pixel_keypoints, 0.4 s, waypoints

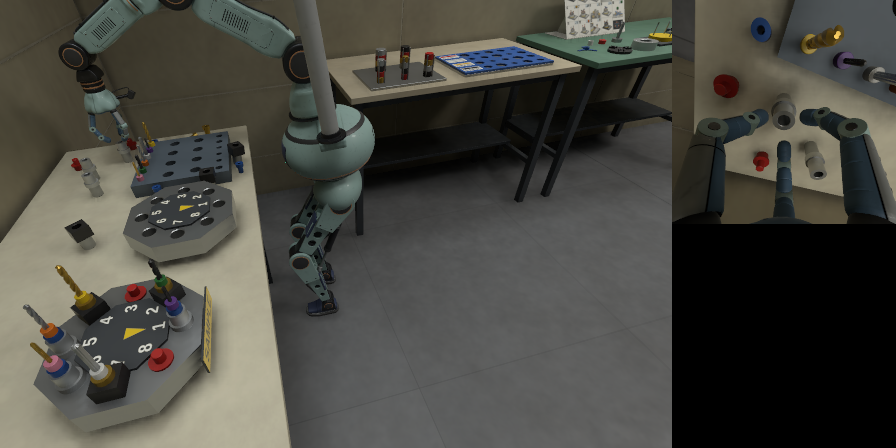R -722 -291 1170, 5 77 64, 9 63 -77, 42, tips 0 -29 146, 25 15 146, -25 15 146. Base. Camera 1437, -5 -77 -63

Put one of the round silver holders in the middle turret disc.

R269326515290371517281386511t500500500i500500500m500500500 B500500500
